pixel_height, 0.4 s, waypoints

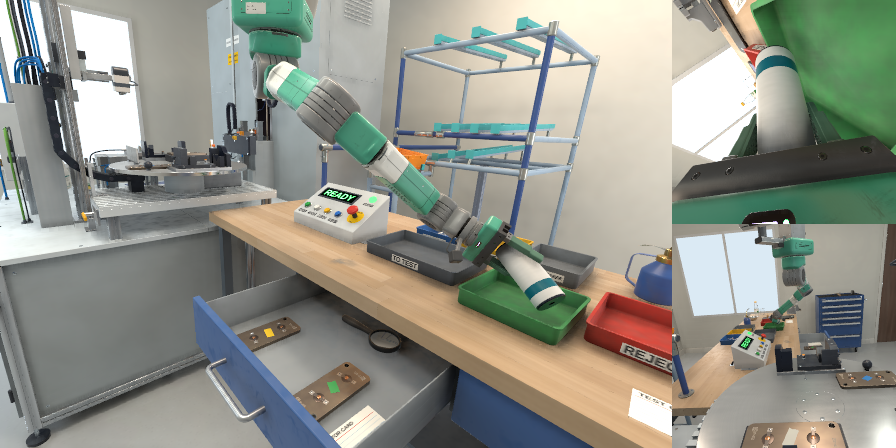R 428 268 655, 80 41 -44, -18 86 47, 60. Camera 528, 1 28 96, 100 -5 0

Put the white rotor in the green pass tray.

R526268257499500499490
